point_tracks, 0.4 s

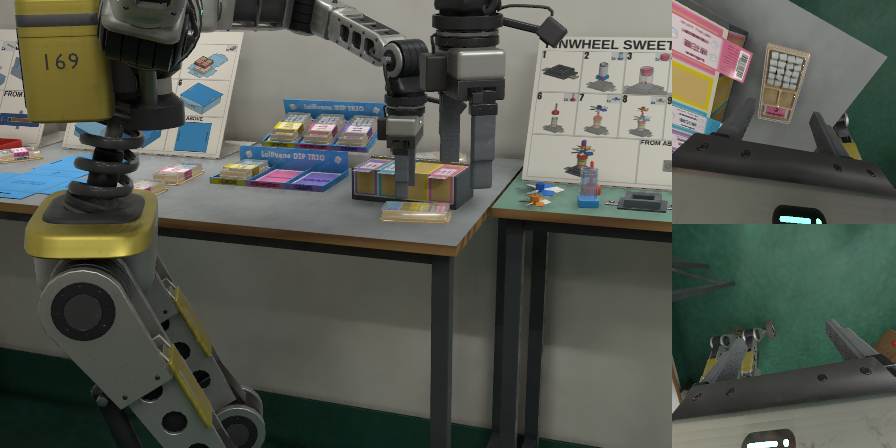R 133 -64 946, 2 96 29, 13 28 -95, 110. L 116 -66 1521, 2 96 28, -21 28 -94, 76. Base. Camera 435, -2 -96 -29
0: (465.8, 44.8, 0.911)
1: (447.7, 149.0, 1.008)
2: (481.3, 176.3, 0.884)
10: (404.6, 112.5, 1.487)
11: (400.4, 190.9, 1.476)
12: (408.2, 177.0, 1.567)
base: (0.000, 0.000, 0.000)

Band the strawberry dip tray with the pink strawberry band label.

0: (465.8, 44.6, 0.911)
1: (447.7, 148.9, 1.008)
2: (481.4, 176.1, 0.884)
10: (403.6, 132.0, 1.508)
11: (399.7, 209.5, 1.497)
12: (407.1, 194.6, 1.587)
